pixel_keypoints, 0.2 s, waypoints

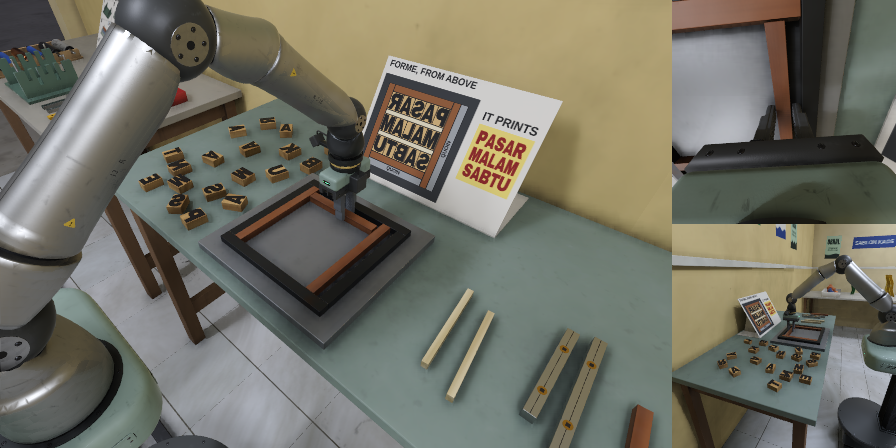R 20 -29 868, 1 75 66, 67 -50 55, 24. Base. Camera 587, -1 -75 -66

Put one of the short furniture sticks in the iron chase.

R508408497500485494515468500
